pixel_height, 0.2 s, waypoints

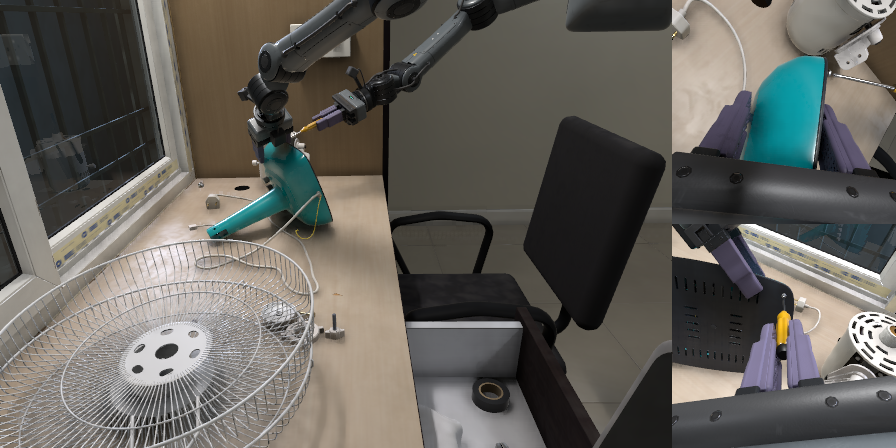R -53 252 1258, -85 33 -40, -50 -32 80, 12. L -168 295 1146, -10 76 64, 84 -28 46, 61. Base. Camera 461, -1 40 92, 100 3 0

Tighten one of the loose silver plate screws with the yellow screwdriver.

R318123207500500500488 L274152159500501497463
